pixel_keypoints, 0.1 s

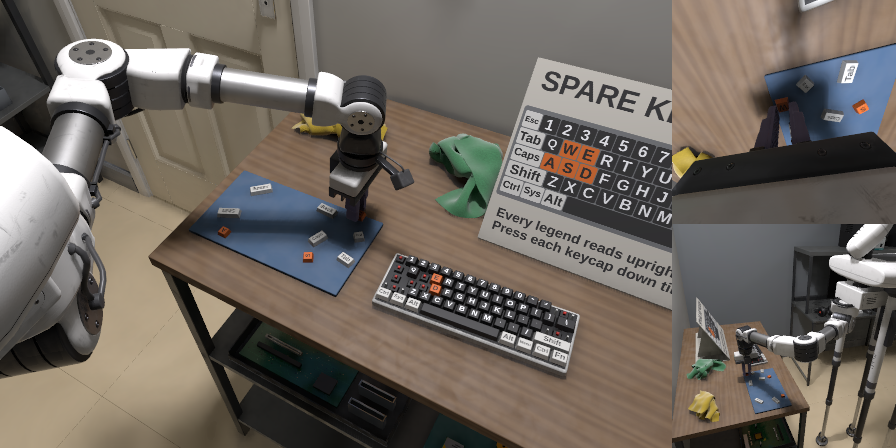R 35 -26 968, -1 63 78, -49 67 -55, 16. Base. Camera 1571, -5 -66 -75

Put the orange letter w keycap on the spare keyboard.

R527396475529464476518480480 B500500500
